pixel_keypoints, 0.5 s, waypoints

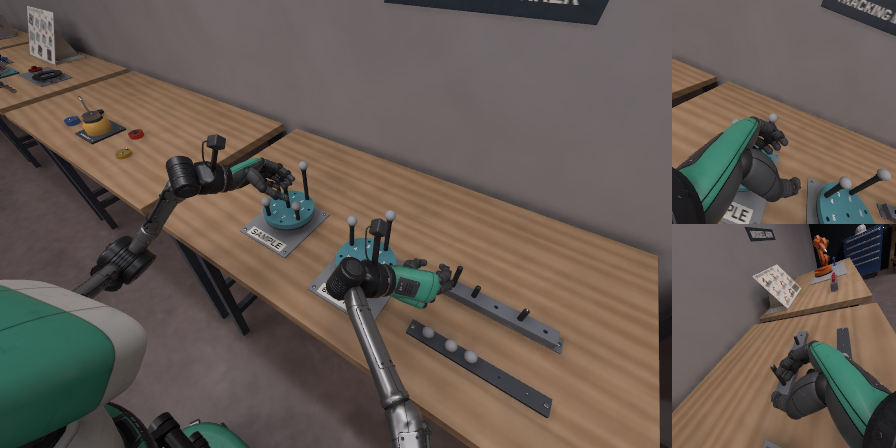R 203 92 649, 49 -15 86, 83 37 -41, 23, tips 15 28 124, 24 66 125, 7 66 125, -10 40 66, -22 39 59. L -118 -86 725, 82 44 35, -8 71 -70, 52, tips 15 -14 125, 21 -80 126, 4 -81 125, -12 -81 122, -27 -83 109. Base. Camera 652, -3 -70 -71

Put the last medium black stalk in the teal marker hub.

R591607557603577537621594531t500500500m500500500r500500501l500500500 L402405499446460496452430503t500500500i500500500m500501501r500500500 B500500500
